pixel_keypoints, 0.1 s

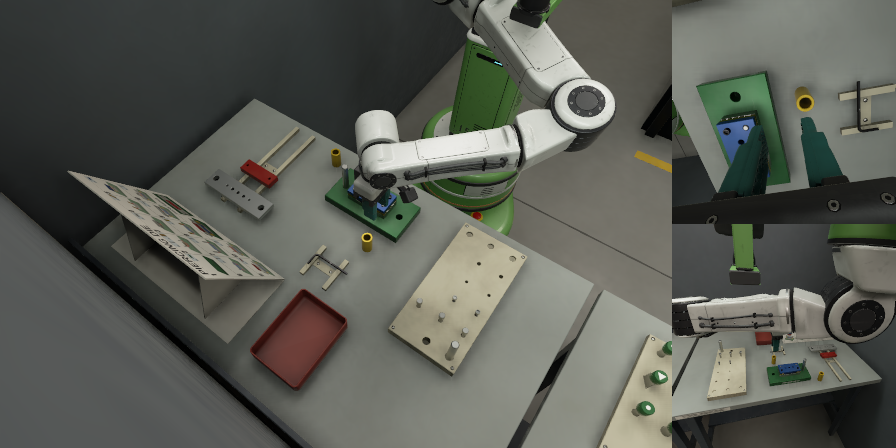R 88 -38 1018, 7 53 85, -61 69 -38, 34. Base. Camera 993, -6 -53 -85

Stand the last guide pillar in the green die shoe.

R552450470558487473544513472 B500500500
